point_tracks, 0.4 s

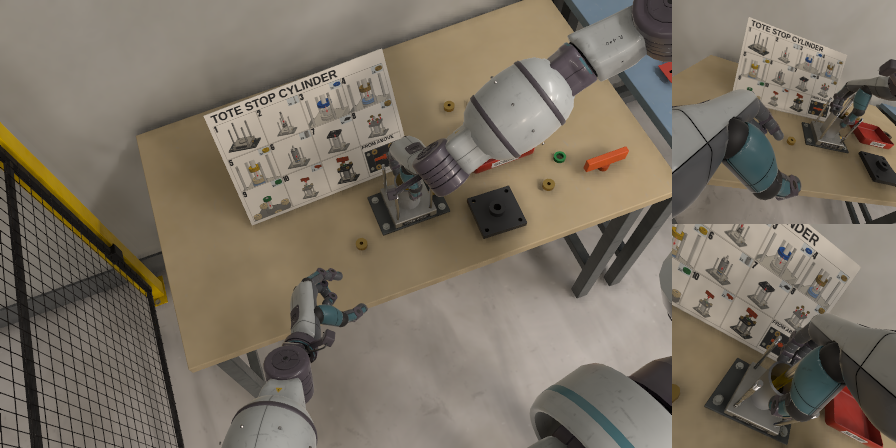R 160 -98 1421, 10 43 90, -32 -84 44, 50, tips 21 21 153, 34 91 154, 9 91 154. L 22 140 1290, 71 -13 69, 55 71 -43, 42, tips 21 -15 153, 21 -101 154, 8 -54 93. Base. Camera 1350, -12 -45 -89
0: (406.3, 150.6, 1.314)
1: (412.2, 192.0, 1.406)
2: (400.5, 166.8, 1.436)
3: (0.021, 0.021, 0.153)
4: (0.034, 0.091, 0.154)
5: (0.009, 0.091, 0.154)
10: (301.8, 304.3, 1.207)
11: (354.5, 303.4, 1.276)
12: (337.5, 280.1, 1.303)
13: (0.021, -0.015, 0.153)
14: (0.021, -0.101, 0.154)
15: (0.008, -0.054, 0.093)
base: (0.000, 0.000, 0.000)

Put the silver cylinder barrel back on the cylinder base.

0: (406.4, 151.2, 1.314)
1: (412.4, 192.8, 1.406)
2: (400.4, 166.8, 1.438)
3: (0.021, 0.020, 0.153)
4: (0.034, 0.093, 0.154)
5: (0.009, 0.092, 0.154)
10: (301.6, 304.3, 1.208)
11: (354.4, 303.5, 1.277)
12: (337.2, 279.9, 1.304)
13: (0.022, -0.014, 0.153)
15: (0.009, -0.054, 0.093)
